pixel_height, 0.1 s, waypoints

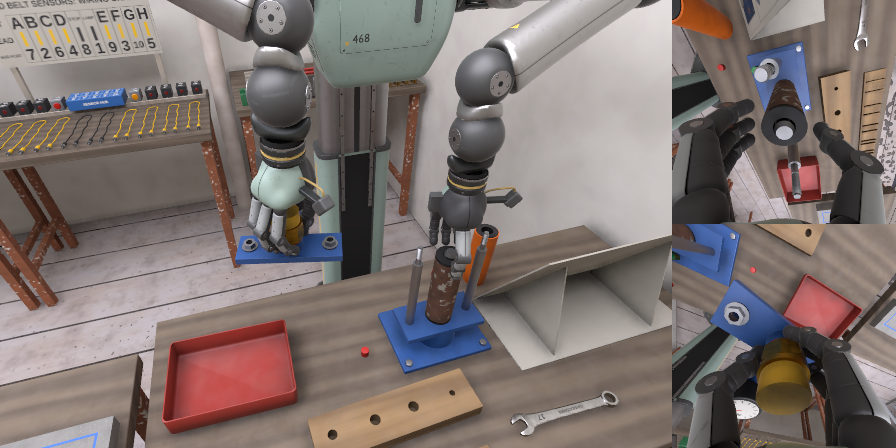R -85 397 467, -6 100 6, -69 0 -72, 37, tips 0 -30 145, 23 8 147, 0 25 147, -23 16 147. L 197 487 517, 0 100 1, -2 1 -100, 68, tips 0 44 145, 23 -42 147, 0 -42 147, -23 -42 147. Base. Camera 734, -2 62 78, 100 3 0

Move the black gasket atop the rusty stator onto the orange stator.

R289232343501500500486t500521493i500489495m500488496r500488495 L452251248500500500499t500499500i500501500m500501500r500501500 B500500500
